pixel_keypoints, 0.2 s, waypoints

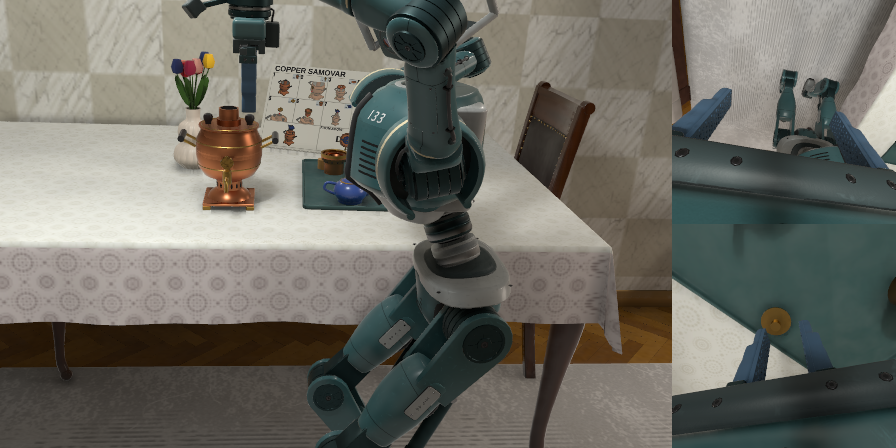R 150 -209 2106, -5 93 36, -83 -24 51, 34. L -135 -200 1128, -5 93 37, -10 -37 92, 110. Base. Camera 1466, 5 -93 -37

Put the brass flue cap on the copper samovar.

R561347508566410508550404508 L413190500 B500500500
